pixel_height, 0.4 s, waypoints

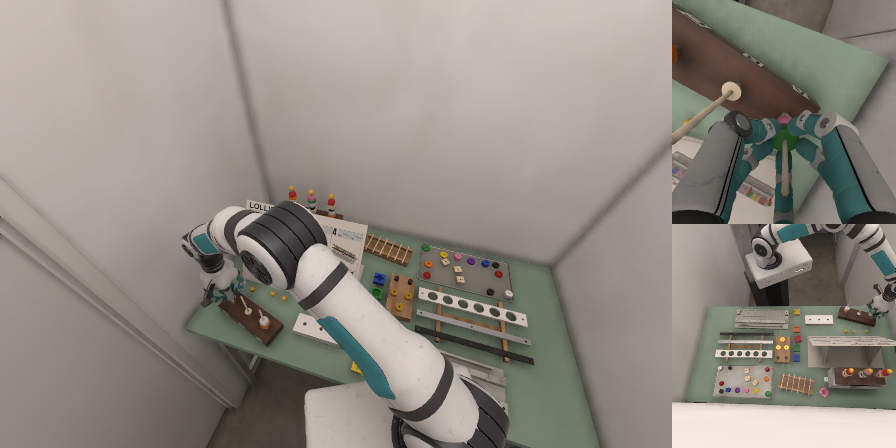R -338 780 452, 0 100 0, -59 0 81, 24, tips 0 -19 146, 19 -6 146, 12 17 146, -12 16 146, -18 -6 146. Base. Camera 877, 0 72 70, 100 0 0

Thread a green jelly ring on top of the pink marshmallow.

R229293091500500500485t500509495i487504492m492489493r508488493l512506493 B500500500
